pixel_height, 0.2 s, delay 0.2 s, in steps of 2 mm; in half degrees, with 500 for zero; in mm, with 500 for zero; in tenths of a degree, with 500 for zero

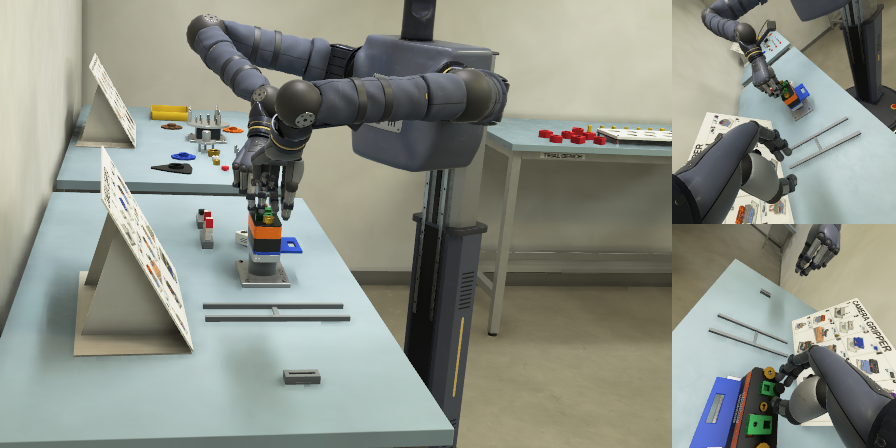R -119 481 1849, 1 100 0, -15 0 -99, 22, tips 14 28 125, 24 65 125, 6 65 125, -10 41 63, -22 39 58. L -59 403 1537, 0 100 0, 30 0 -96, 26, tips 14 -26 124, 24 -67 125, 6 -67 125, -10 -40 66, -22 -39 60. Base. Camera 1490, 2 27 96, 100 -8 0

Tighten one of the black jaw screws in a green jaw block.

R259203506500494500499t499501500i500500500m500500500r500500503l500500501 L282208544500500500501t500500500i500500500m500500500r500500500l500500500
